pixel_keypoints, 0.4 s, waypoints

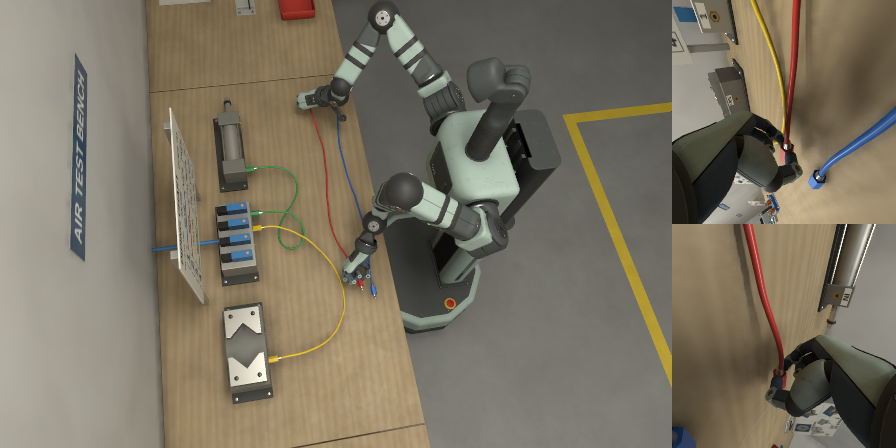R -100 -426 1811, -9 -36 93, -96 27 1, 5, tips 15 26 91, 15 49 92, 5 37 54, -8 35 48. L 69 174 1562, 31 84 44, 94 -35 3, 5, tips 15 -26 90, 15 -50 91, 6 -37 54, -8 -35 49. Base. Camera 1522, 6 -40 -92

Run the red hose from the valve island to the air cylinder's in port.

R476313477471305477467308477t502522486i504480486m500499501r500500500 L514515483523570481517570482t500490495i501508496m500500499r499499498 B500500500
